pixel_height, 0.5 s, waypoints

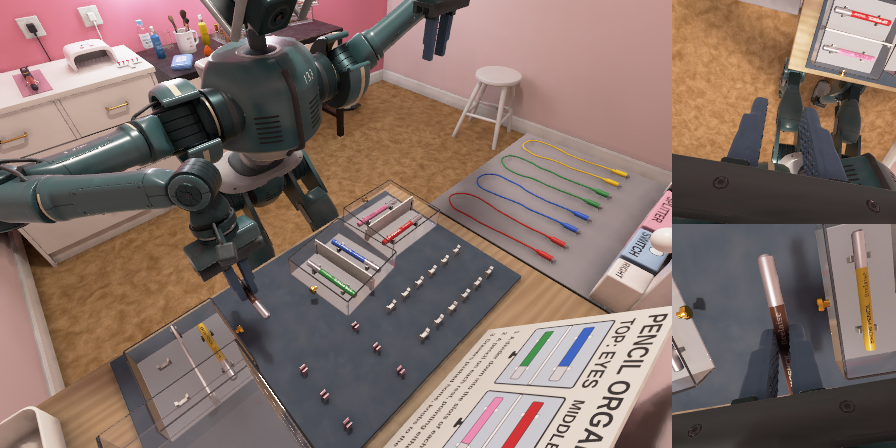R -172 497 348, 18 97 -19, -75 0 -66, 11. L 192 244 742, 0 100 0, -76 0 -65, 28. Base. Camera 599, -2 70 71, 100 3 0

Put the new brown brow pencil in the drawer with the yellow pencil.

R153362109499501499489 L433050355 B500500500
